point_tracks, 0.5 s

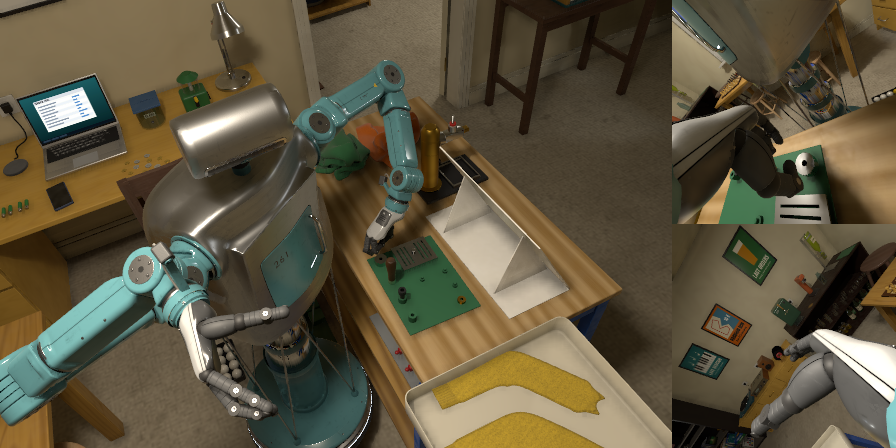R -78 167 653, 98 4 -19, -12 90 -41, 96, tips 15 -12 123, 21 106 124, 4 106 125. L 124 69 1487, 11 67 73, 68 -59 44, 18, tips 17 -24 106, 17 -70 107, 6 -44 74. Base. Camera 1223, -11 -67 -73
0: (182.2, 349.3, 0.675)
1: (279.3, 312.1, 0.676)
2: (263.7, 406.6, 0.629)
3: (0.015, -0.012, 0.123)
4: (0.021, 0.106, 0.124)
5: (0.004, 0.106, 0.125)
10: (376.9, 218.4, 1.399)
11: (383.2, 243.3, 1.495)
12: (374.6, 251.4, 1.479)
13: (0.017, -0.024, 0.106)
14: (0.017, -0.070, 0.107)
15: (0.006, -0.044, 0.074)
base: (0.000, 0.000, 0.000)

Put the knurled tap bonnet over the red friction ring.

0: (182.0, 349.2, 0.675)
1: (279.1, 312.0, 0.676)
2: (263.5, 406.5, 0.629)
10: (377.0, 218.6, 1.400)
11: (385.6, 241.3, 1.501)
12: (372.3, 253.8, 1.475)
13: (0.018, -0.006, 0.122)
14: (0.019, -0.091, 0.124)
15: (0.005, -0.056, 0.106)
